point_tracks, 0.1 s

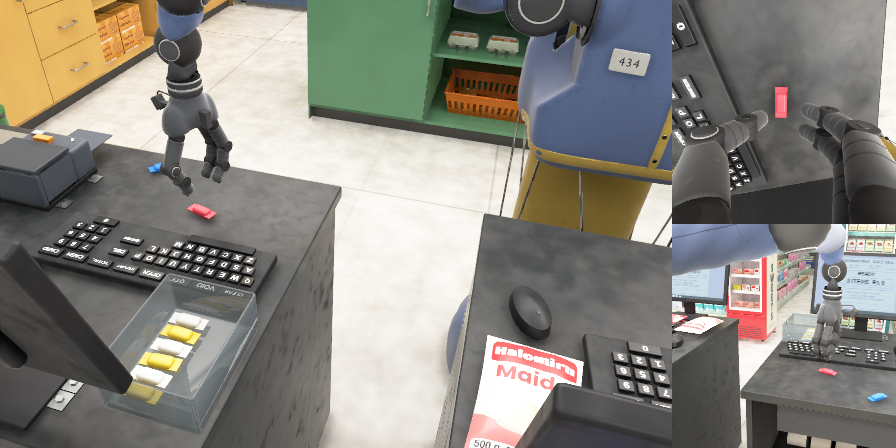R -266 -90 1082, -1 80 60, 56 -49 66, 42, tips 0 -33 177, 15 31 178, -15 31 178. Camera 676, 2 -80 -60
0: (189.5, 120.5, 1.010)
1: (186.7, 183.6, 1.062)
2: (209.7, 169.7, 1.103)
3: (0.000, -0.033, 0.177)
4: (0.015, 0.031, 0.178)
5: (-0.015, 0.031, 0.178)

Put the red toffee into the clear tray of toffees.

0: (191.3, 129.5, 1.020)
1: (188.4, 191.5, 1.072)
2: (211.1, 177.4, 1.113)
